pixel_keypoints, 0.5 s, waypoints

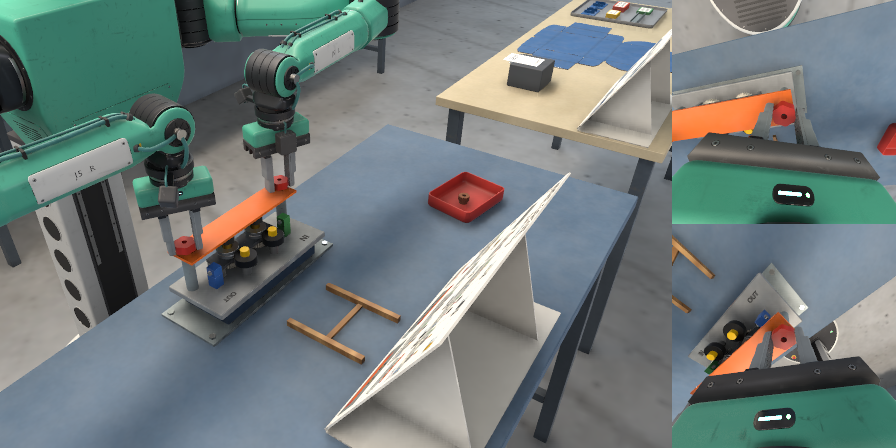R -242 31 954, 1 82 57, -93 22 -31, 32. L -105 -79 1110, 0 83 56, 84 -31 45, 31. Base. Camera 713, -1 -82 -57

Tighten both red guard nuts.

R335431499356535479340521519 L439348501452440483435431519 B500500500
